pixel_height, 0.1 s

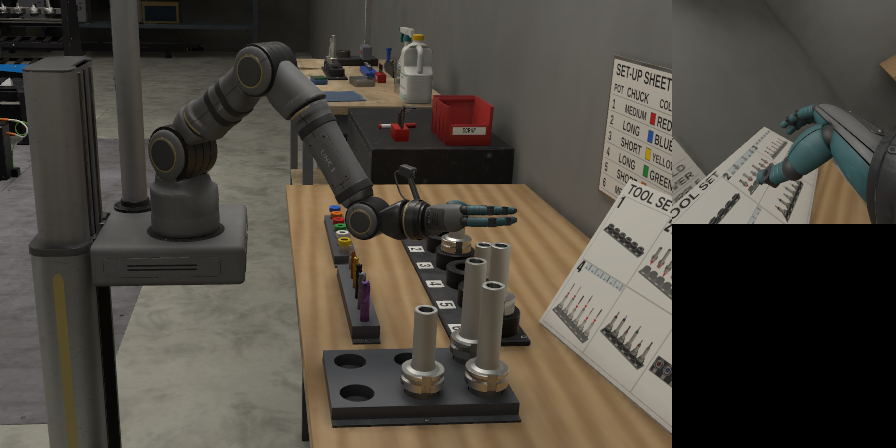R 262 362 1218, 99 -2 15, 14 -18 -97, 66, tips 13 0 104, 20 79 105, 5 78 105. Base. Camera 616, 1 30 95, 100 -2 0

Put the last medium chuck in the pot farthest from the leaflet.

R482222251502495501499t500500500i500500500m501500500
